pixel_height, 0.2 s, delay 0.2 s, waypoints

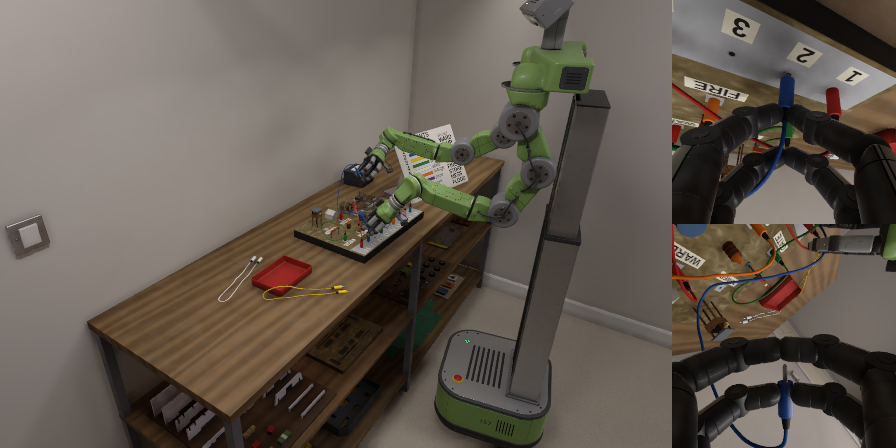R 103 707 1736, -50 42 -76, 49 -58 -65, 0, tips 18 -7 129, 18 4 129, -18 12 130, -18 -11 130. L 110 834 1540, -63 76 15, -19 3 -98, 1, tips 18 9 147, 18 -8 147, -18 -4 146, -18 7 146. Base. Camera 921, 0 47 89, 100 0 0

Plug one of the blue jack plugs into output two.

R361177214499501499500t500506496i500490493m500489494r500511493 L366232074500500500499t500491496i500515493m500512495r500488495 B500500500
